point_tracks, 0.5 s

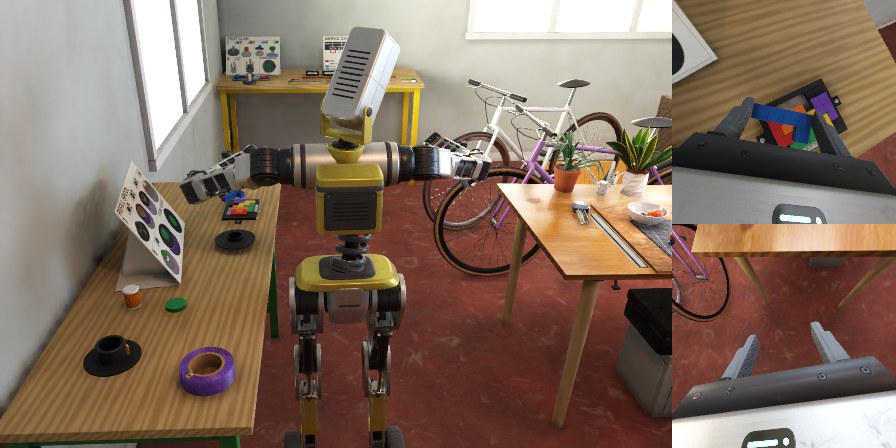R 480 -167 2178, 56 63 54, 33 43 -84, 72. L -394 -122 2101, -48 57 67, 58 -37 73, 80. Base. Camera 951, 0 -89 -45
0: (444.8, 158.4, 2.113)
1: (452.7, 175.6, 2.216)
2: (465.0, 184.2, 2.139)
10: (241.4, 170.3, 2.021)
11: (239.0, 186.2, 2.138)
12: (219.9, 195.0, 2.064)
base: (0.000, 0.000, 0.000)

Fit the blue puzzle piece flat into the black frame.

10: (244.4, 169.4, 2.086)
11: (230.9, 188.0, 2.175)
12: (224.8, 197.5, 2.094)
